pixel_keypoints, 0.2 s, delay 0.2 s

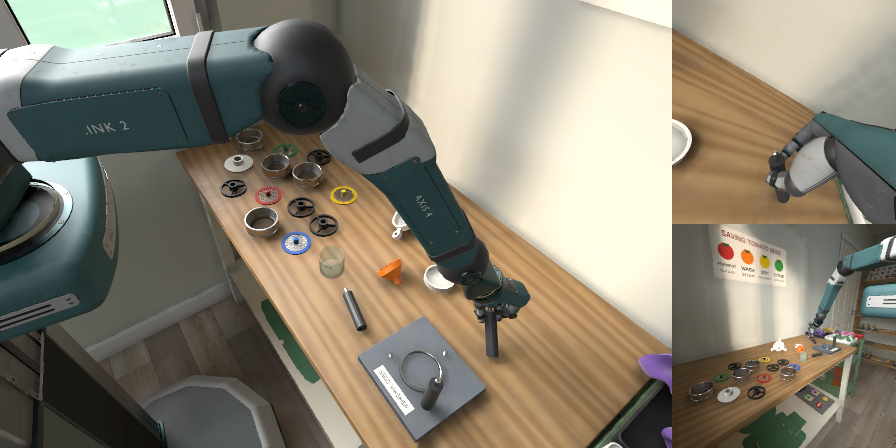R 294 174 744, 0 69 72, 99 -7 7, 8, tips 16 30 124, 15 62 126, 7 45 62. Camera 718, 0 -69 -72

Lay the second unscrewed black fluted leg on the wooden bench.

R671578517646634515656633515t501509498i501491497m500500500
